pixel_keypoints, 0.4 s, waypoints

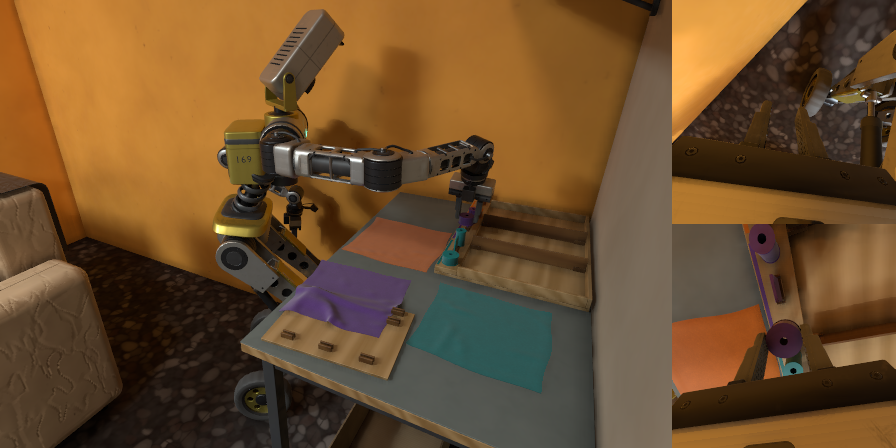R 373 -24 1168, 7 79 61, 88 24 -41, 40. L -178 56 1746, -8 83 56, 14 56 -82, 30. Base. Camera 1321, -1 -90 -44

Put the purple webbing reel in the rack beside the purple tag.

R634437505620487503638494506 L458483500 B500500500
